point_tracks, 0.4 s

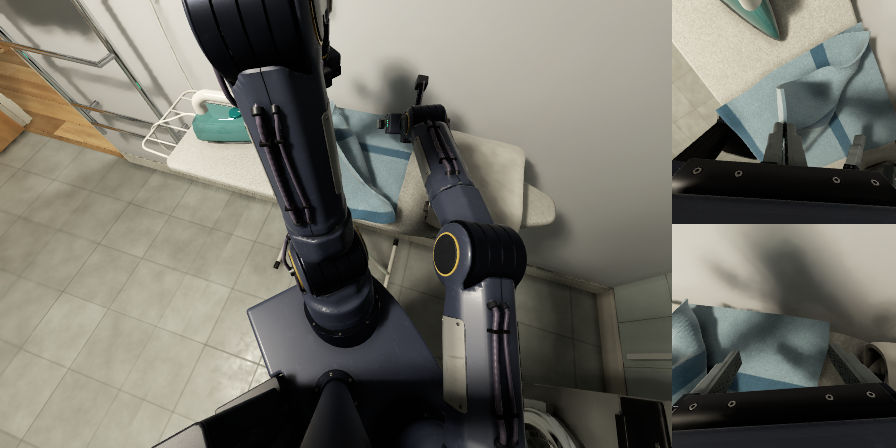R 183 -280 770, 1 -33 94, 100 1 0, 110. L -47 -278 653, 0 44 90, 79 -54 27, 3. Camera 1533, 0 -44 -90
0: (410.8, 122.9, 0.656)
1: (376.8, 123.6, 0.770)
2: (422.9, 123.8, 0.769)
10: (311.5, 57.0, 0.545)
11: (319.2, 104.6, 0.656)
12: (311.3, 108.8, 0.649)

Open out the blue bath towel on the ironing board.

0: (406.0, 132.6, 0.695)
1: (374.3, 131.9, 0.809)
2: (418.2, 132.2, 0.809)
10: (311.5, 57.0, 0.545)
11: (319.5, 104.4, 0.656)
12: (310.9, 109.0, 0.649)
